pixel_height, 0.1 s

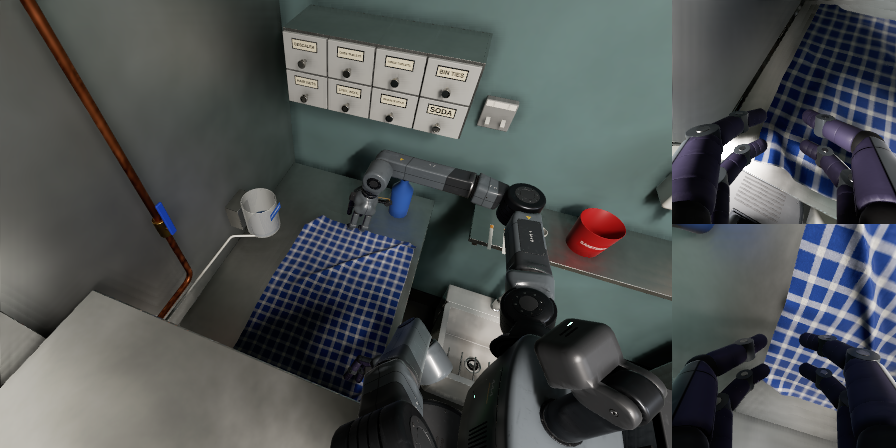R 88 993 844, -20 97 15, -4 14 -99, 40, tips 22 -30 176, 22 29 176, -22 29 176, -22 -30 176. L 67 1017 248, -61 79 -3, -3 2 100, 44, tips 22 32 176, 22 -31 176, -22 -32 176, -22 32 176. Camera 1078, 1 77 64, 100 -1 0

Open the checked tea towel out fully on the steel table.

R347218077498485493501t500500501i500500500m500500500r500500500 L354389061500500500501t500500500i500500500m500500500r500500501
